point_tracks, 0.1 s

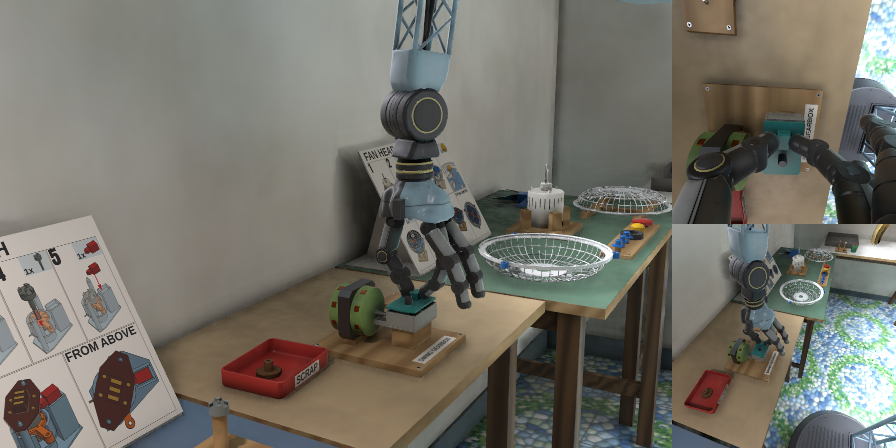R 132 100 1221, 4 98 21, 85 8 -52, 10, tips 0 -17 175, 30 94 176, 0 15 178, -30 95 176. Camera 480, -2 -97 -23
0: (414.1, 212.3, 1.196)
1: (407.2, 282.9, 1.229)
2: (423.6, 285.1, 1.213)
3: (0.000, -0.017, 0.175)
4: (0.030, 0.094, 0.176)
5: (0.000, 0.015, 0.178)
6: (-0.030, 0.095, 0.176)

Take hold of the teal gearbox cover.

0: (414.4, 212.9, 1.196)
1: (410.1, 283.8, 1.226)
2: (421.2, 285.3, 1.216)
3: (0.000, -0.003, 0.170)
5: (0.000, -0.007, 0.168)
